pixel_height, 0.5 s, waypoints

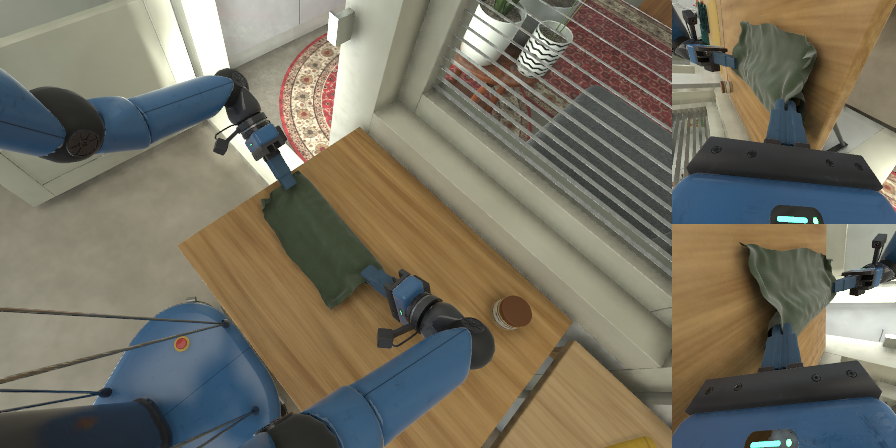R 131 646 203, -55 54 64, -35 -84 41, 2. L -45 644 409, 55 54 -64, -35 84 42, 3. Base. Camera 679, 9 90 43, 100 -9 0

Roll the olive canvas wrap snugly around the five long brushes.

R370272044500500500499 L286178046500500500503 B500500500
